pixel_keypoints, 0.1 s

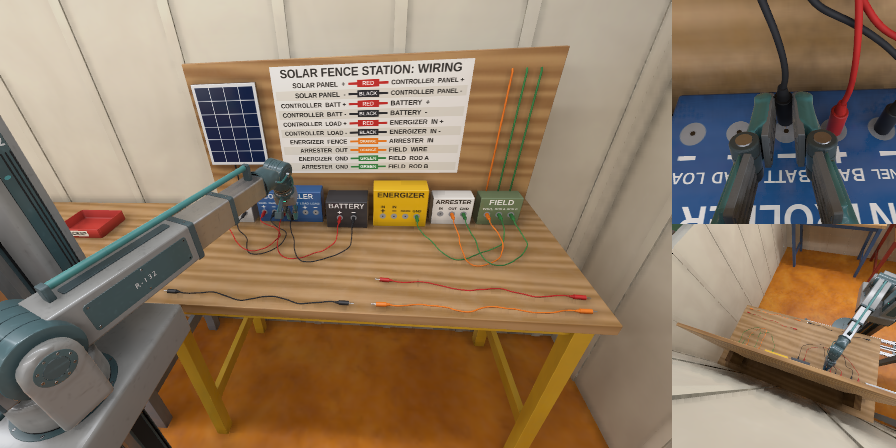R -160 -34 1196, 10 57 81, -99 -1 13, 11. Base. Camera 673, -5 -84 -54

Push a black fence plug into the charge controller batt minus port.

R449451506459483506454483505
